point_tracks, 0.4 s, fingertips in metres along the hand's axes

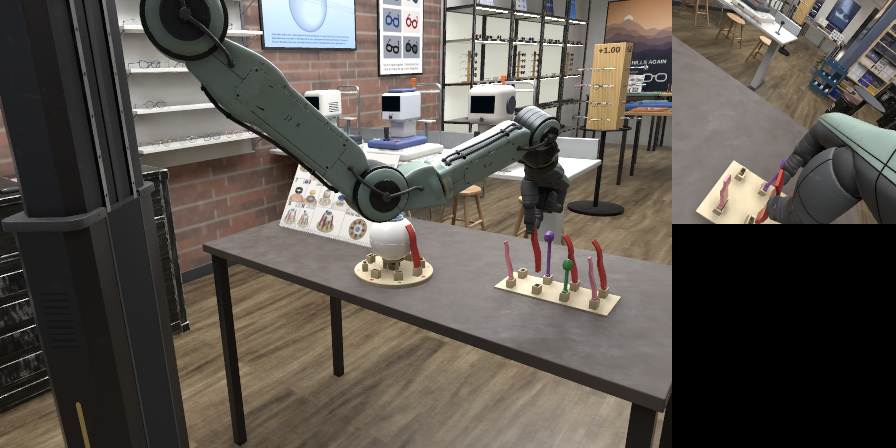R 451 -1 1120, 0 94 33, 67 -25 70, 8, tips 19 36 148, 21 72 150, 8 54 75, -14 51 68. Base. Camera 1314, -4 -96 -29
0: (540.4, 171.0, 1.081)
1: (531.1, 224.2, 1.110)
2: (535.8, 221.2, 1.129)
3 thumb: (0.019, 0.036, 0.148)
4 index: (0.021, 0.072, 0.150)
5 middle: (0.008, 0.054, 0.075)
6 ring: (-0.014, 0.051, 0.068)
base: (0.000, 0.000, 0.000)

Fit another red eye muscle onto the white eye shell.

0: (542.0, 150.0, 1.067)
1: (533.2, 204.1, 1.099)
2: (536.6, 202.2, 1.113)
3 thumb: (0.021, 0.051, 0.145)
4 index: (0.023, 0.059, 0.146)
5 middle: (0.008, 0.054, 0.076)
6 ring: (-0.014, 0.051, 0.067)
